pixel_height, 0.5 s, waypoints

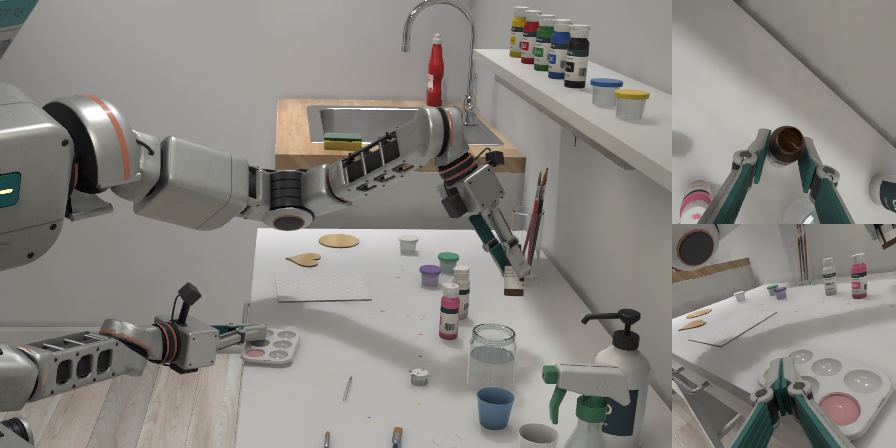R -120 645 1443, 71 18 68, 70 0 -72, 0. L 313 528 1478, 53 84 -11, 38 -35 -86, 31. Camera 672, 1 30 95, 100 -2 0

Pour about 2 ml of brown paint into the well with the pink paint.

R255332024499500501501 L473273144472465516469
